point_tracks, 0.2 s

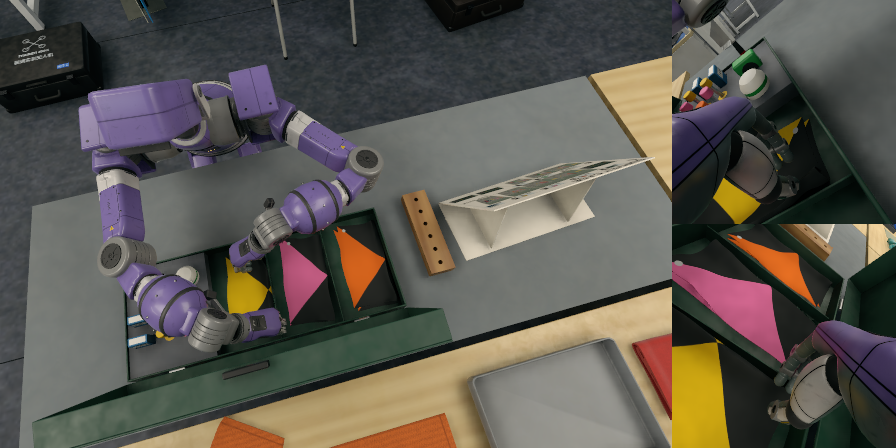R -182 259 947, -12 41 91, 96 -20 21, 18, tips 15 30 124, 21 63 125, 4 63 125, -13 63 122. L -230 94 1016, 9 36 93, 96 -28 2, 17, tips 15 -31 125, 21 -63 126, 4 -63 125, -13 -63 121. Base. Camera 1022, -2 -38 -93
0: (261.7, 315.0, 0.838)
1: (257.4, 325.2, 0.943)
2: (271.9, 321.5, 0.951)
3: (0.015, 0.030, 0.124)
4: (0.021, 0.063, 0.125)
5: (0.004, 0.063, 0.125)
6: (-0.013, 0.063, 0.122)
10: (237.7, 243.5, 0.905)
11: (258.6, 255.1, 1.017)
12: (245.8, 258.8, 1.016)
13: (0.015, -0.031, 0.125)
14: (0.021, -0.063, 0.126)
15: (0.004, -0.063, 0.125)
16: (-0.013, -0.063, 0.121)
base: (0.000, 0.000, 0.000)

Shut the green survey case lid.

0: (258.5, 312.9, 0.818)
1: (254.7, 323.6, 0.922)
2: (269.6, 319.7, 0.930)
3: (0.015, 0.030, 0.125)
4: (0.021, 0.064, 0.126)
10: (233.8, 240.1, 0.885)
11: (255.5, 252.3, 0.996)
12: (242.4, 256.1, 0.996)
14: (0.021, -0.062, 0.125)
15: (0.004, -0.064, 0.125)
16: (-0.013, -0.062, 0.121)
